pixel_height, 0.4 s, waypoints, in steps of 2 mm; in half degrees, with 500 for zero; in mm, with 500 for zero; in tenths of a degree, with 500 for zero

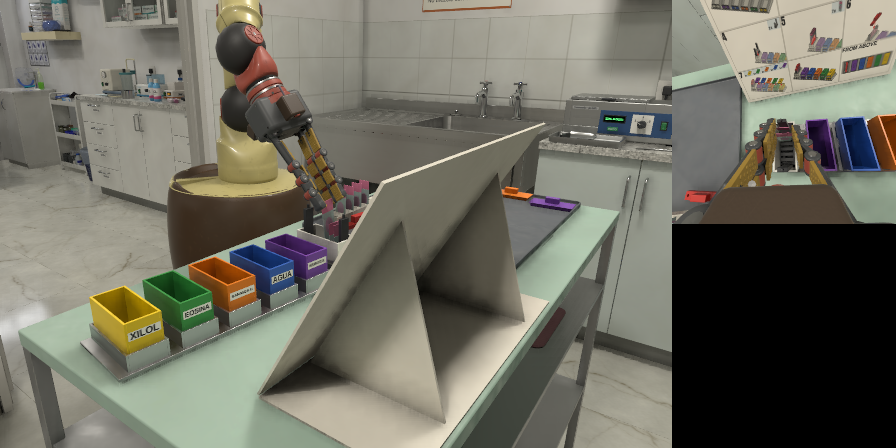R -19 219 787, 50 81 -32, -68 13 -72, 25. Base. Camera 1226, 0 32 95, 100 0 0

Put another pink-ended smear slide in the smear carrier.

R323201497500500500493 B501499500
